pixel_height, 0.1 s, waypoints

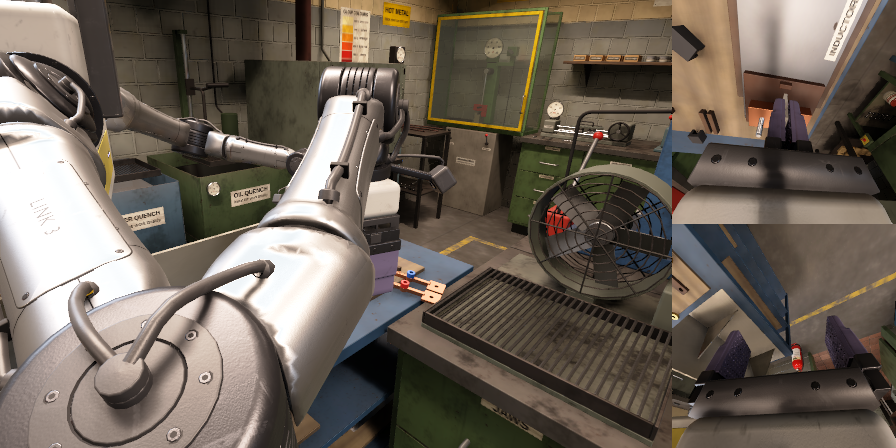R 25 211 418, 0 100 0, 42 0 -91, 94. L -83 426 1085, 0 100 0, -70 0 71, 3. Base. Camera 510, 1 37 93, 100 -3 0

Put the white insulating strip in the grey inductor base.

R352261299 L302224077501500500497 B500500500
